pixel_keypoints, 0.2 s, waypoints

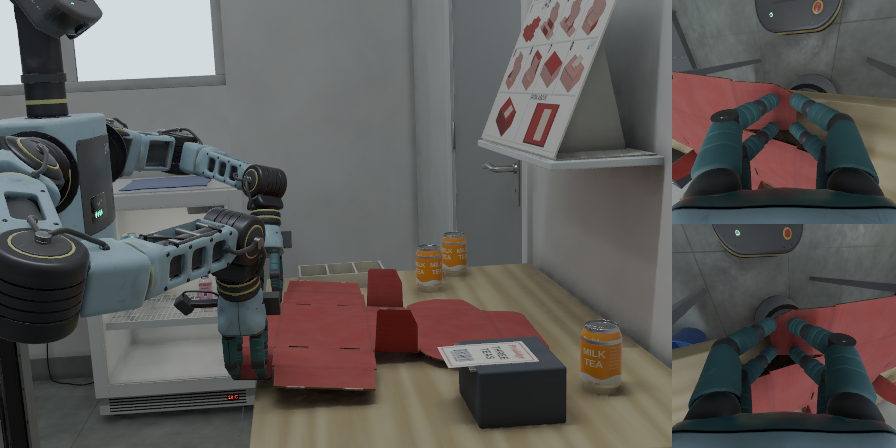R -126 202 1141, 4 85 53, -2 -53 85, 10, tips 19 -15 132, 19 11 130, -19 13 131, -19 -16 133. L -129 137 1473, 4 98 -20, 1 20 98, 10, tips 19 13 132, 19 -13 131, -19 -13 131, -19 14 132. Base. Camera 433, -5 -98 -18

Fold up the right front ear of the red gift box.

R404603501412707506414693498t500508498i500502501m500500500r500503499 L428511498431606494430603501t500496498i500500500m500500500r500493497 B500500500
